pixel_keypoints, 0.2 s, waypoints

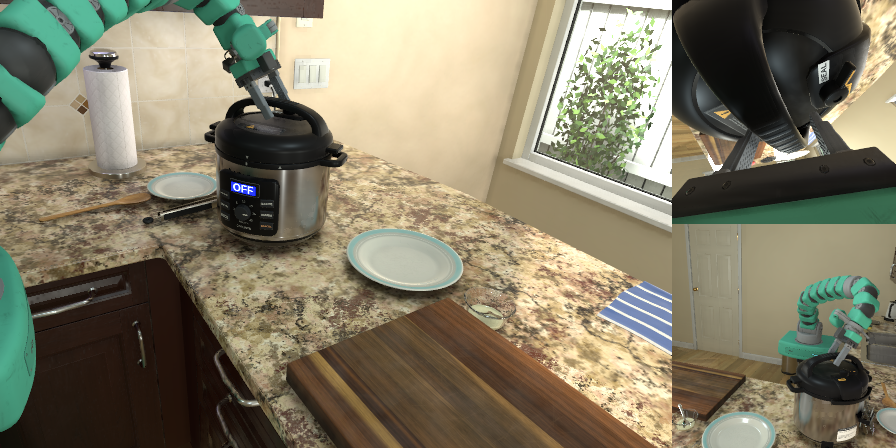R -132 -262 1065, 45 84 29, 45 -50 74, 69. Camera 576, 9 -88 -46

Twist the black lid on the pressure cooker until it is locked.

R414249498430334499451315498
